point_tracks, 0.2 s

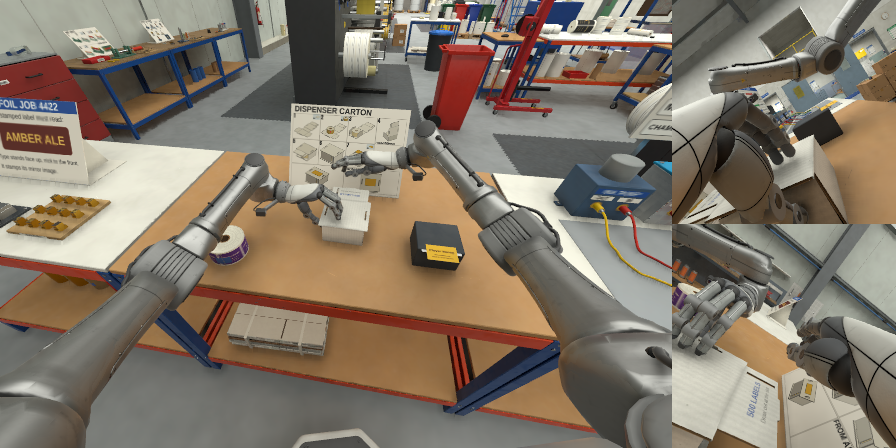R 67 -130 798, -50 58 65, -85 -49 -22, 29, tips 28 97 109, 23 144 115, 5 141 129, -17 105 132. L -13 -19 736, 66 64 40, -74 45 50, 52, tips 11 -4 133, 25 -72 136, 7 -72 135, -12 -65 131. Base. Camera 1427, 0 -72 -69
0: (378.6, 154.6, 0.721)
1: (362.1, 186.6, 0.804)
2: (349.5, 178.7, 0.793)
3: (0.028, 0.097, 0.109)
4: (0.023, 0.144, 0.115)
5: (0.005, 0.141, 0.129)
6: (-0.017, 0.105, 0.132)
10: (302.1, 188.9, 0.687)
11: (322.1, 222.1, 0.754)
12: (339.7, 211.1, 0.718)
13: (0.011, -0.004, 0.133)
14: (0.025, -0.072, 0.136)
15: (0.007, -0.072, 0.135)
16: (-0.012, -0.065, 0.131)
base: (0.000, 0.000, 0.000)

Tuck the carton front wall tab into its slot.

0: (378.7, 154.6, 0.721)
1: (363.2, 187.3, 0.805)
2: (348.5, 178.0, 0.792)
3: (0.029, 0.103, 0.103)
4: (0.028, 0.150, 0.110)
5: (0.005, 0.156, 0.119)
6: (-0.018, 0.146, 0.115)
10: (302.5, 189.5, 0.689)
11: (322.4, 222.7, 0.755)
12: (340.0, 211.7, 0.719)
13: (0.013, -0.004, 0.134)
16: (-0.012, -0.063, 0.130)
